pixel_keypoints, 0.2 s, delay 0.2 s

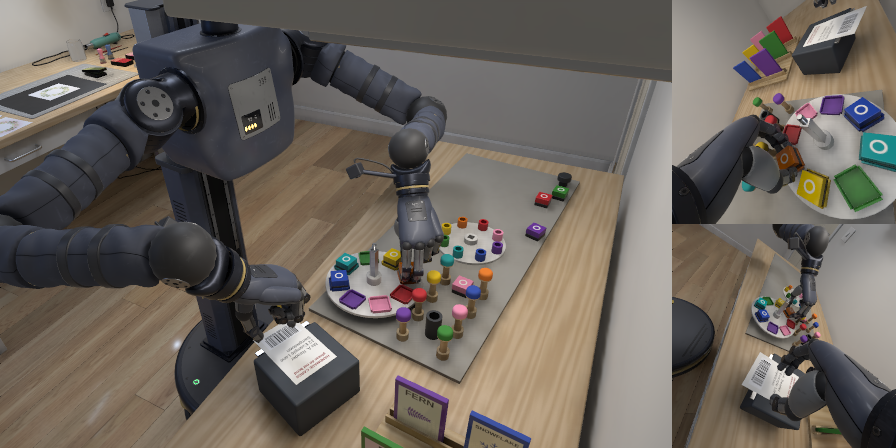R -92 147 747, 4 82 57, 78 -39 50, 37, tips 15 21 124, 23 73 125, 6 73 125, -10 40 66, -21 39 59. L 135 83 956, 4 81 58, -9 -57 81, 25, tips 15 -26 124, 24 -66 125, 7 -66 125, -10 -43 56, -22 -42 50. Base. Camera 1479, -4 -82 -58

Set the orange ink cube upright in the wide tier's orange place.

R427553500419664498454634501t500500500i500501500m500500500r500500500l500500500 L563488496568555493571571506t502480494i499509497m499511496r500500500l501500501 B500500500
